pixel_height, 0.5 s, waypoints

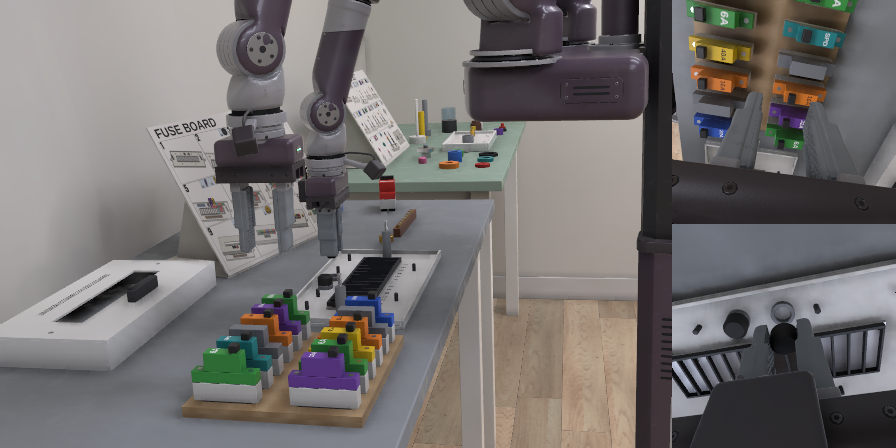R -30 364 1413, 0 100 0, 25 0 97, 23. L -98 247 1011, 0 100 0, -97 0 25, 37. Base. Camera 427, -1 22 97, 100 6 0

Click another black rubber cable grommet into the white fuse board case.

R331250055500500500477 L265239179 B500500500
